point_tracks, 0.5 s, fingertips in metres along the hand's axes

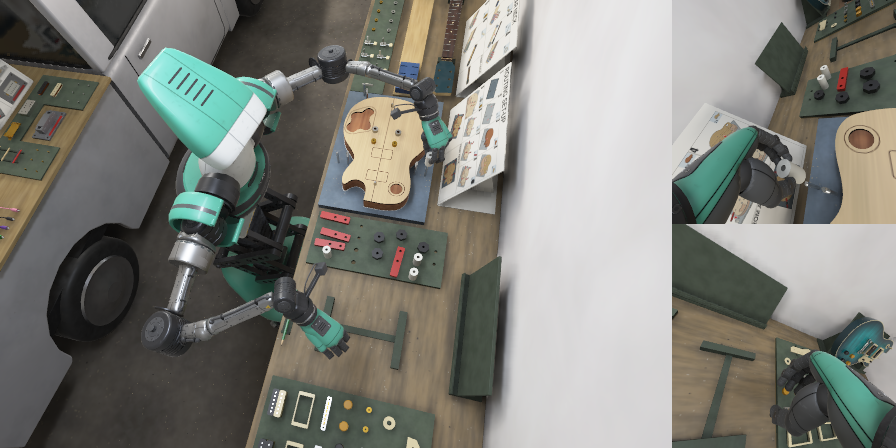R -6 283 1083, 8 42 90, 79 53 -32, 28, tips 15 25 124, 21 68 125, 4 69 125, -12 69 122, -27 71 109. L 304 -221 1368, 8 43 90, -45 -79 42, 18, tips 15 -32 124, 24 -65 125, 6 -64 125, -10 -43 56, -22 -42 50. Base. Camera 1303, -8 -43 -90
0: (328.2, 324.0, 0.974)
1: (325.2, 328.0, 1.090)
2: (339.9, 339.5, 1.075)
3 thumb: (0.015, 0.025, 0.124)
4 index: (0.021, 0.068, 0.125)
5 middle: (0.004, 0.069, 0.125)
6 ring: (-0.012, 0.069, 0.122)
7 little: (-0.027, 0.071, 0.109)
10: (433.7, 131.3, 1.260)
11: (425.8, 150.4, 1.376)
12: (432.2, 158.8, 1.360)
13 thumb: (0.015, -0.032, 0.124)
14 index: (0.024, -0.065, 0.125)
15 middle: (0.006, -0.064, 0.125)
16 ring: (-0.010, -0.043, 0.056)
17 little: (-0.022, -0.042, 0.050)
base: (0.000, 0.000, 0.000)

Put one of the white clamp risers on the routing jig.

0: (328.4, 324.2, 0.975)
1: (325.3, 328.2, 1.091)
2: (340.0, 339.8, 1.075)
3 thumb: (0.015, 0.025, 0.125)
6 ring: (-0.012, 0.070, 0.122)
7 little: (-0.028, 0.072, 0.109)
10: (433.0, 132.4, 1.281)
11: (426.3, 152.6, 1.394)
12: (430.1, 157.7, 1.384)
13 thumb: (0.016, -0.045, 0.120)
14 index: (0.023, -0.059, 0.123)
15 middle: (0.005, -0.057, 0.122)
16 ring: (-0.010, -0.042, 0.056)
17 little: (-0.022, -0.042, 0.051)
